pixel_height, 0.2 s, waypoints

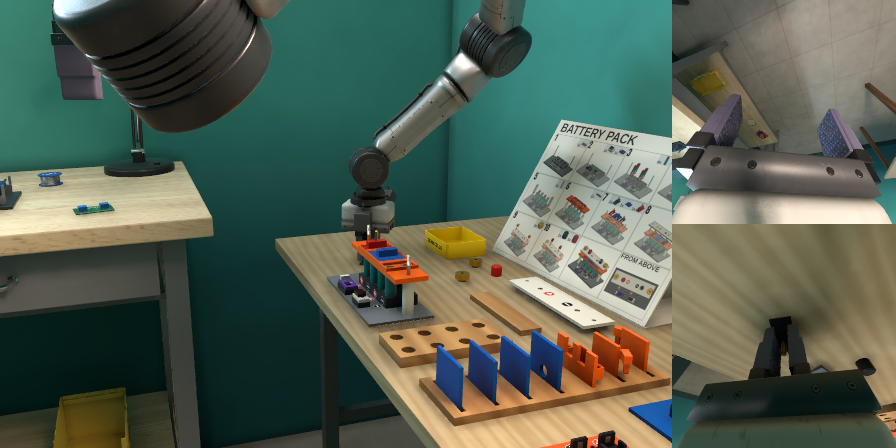R 58 420 1307, 0 100 0, 95 0 -30, 13. L -229 45 714, 0 100 0, -23 0 -97, 94. Base. Camera 439, 0 26 96, 100 1 0

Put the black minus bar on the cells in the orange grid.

R367251023500500500493
